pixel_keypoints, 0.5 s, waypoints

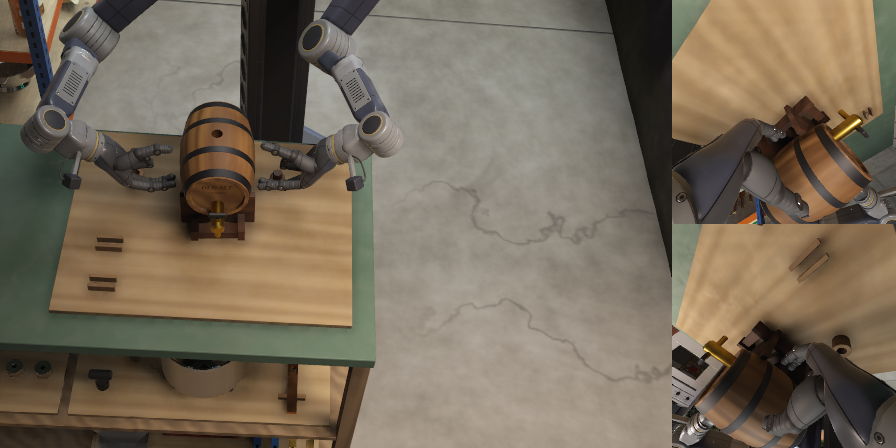R -320 -111 1795, 98 -11 18, -9 58 81, 80, tips 15 -1 124, 24 94 125, 6 94 125, -10 40 66, -21 39 59. L -134 -111 1813, -99 -12 -3, 9 -59 -80, 96, tips 15 11 123, 23 -101 126, 6 -105 125, -10 -40 67, -21 -39 60. Base. Camera 1543, 9 -59 -80

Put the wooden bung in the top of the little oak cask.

R268421500330385499333437501t500500500i500500500m500500500r500500500l500500499 L495422492434388514435429491t500474501i500522500m500525500r500500499l500500500 B500500500
